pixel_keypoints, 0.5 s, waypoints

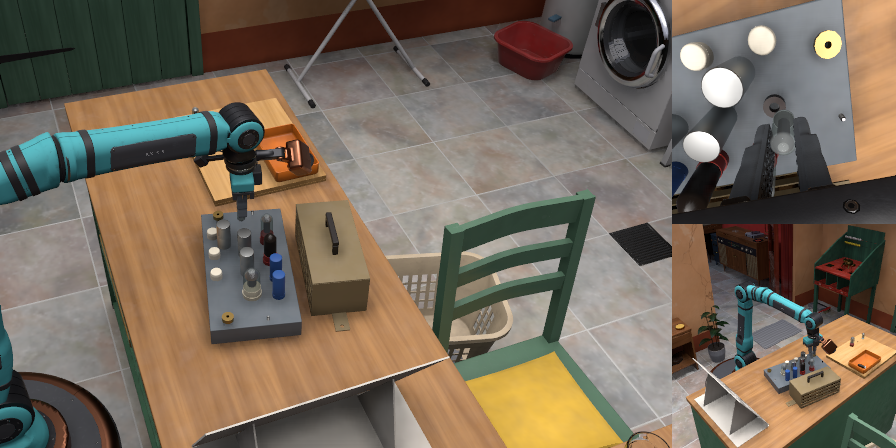R -213 -36 1783, -6 73 68, -18 -68 71, 17. Base. Camera 1312, 5 -74 -67

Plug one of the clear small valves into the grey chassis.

R405418496407486497407474494 B500500500
